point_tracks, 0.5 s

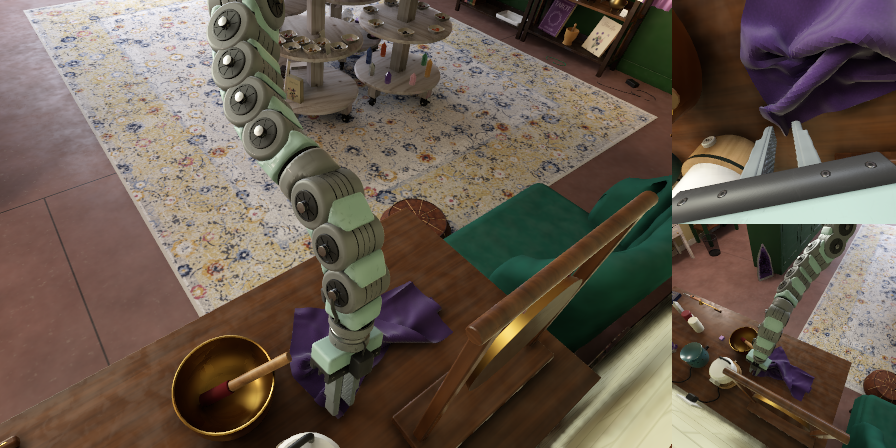R 7 305 725, -9 88 47, 77 -23 59, 24. Base. Camera 775, 5 -68 -74
0: (346.3, 348.2, 0.669)
1: (329.2, 406.0, 0.712)
2: (348.9, 393.6, 0.738)
base: (0.000, 0.000, 0.000)

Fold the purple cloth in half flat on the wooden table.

0: (346.0, 319.7, 0.651)
1: (328.6, 371.8, 0.711)
2: (352.2, 363.9, 0.727)
